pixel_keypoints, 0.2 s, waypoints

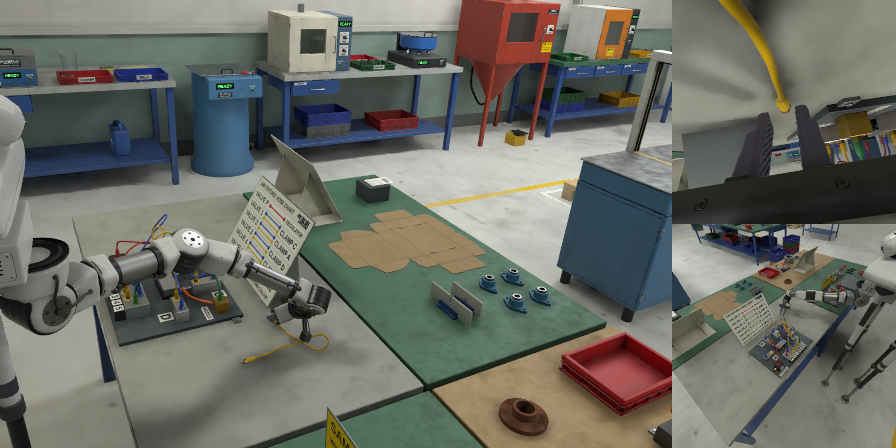R -174 270 1692, -56 31 77, -73 25 -63, 22. Base. Camera 1003, 5 -90 -43

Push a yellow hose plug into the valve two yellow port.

R458625507444634507432641507 B500500500
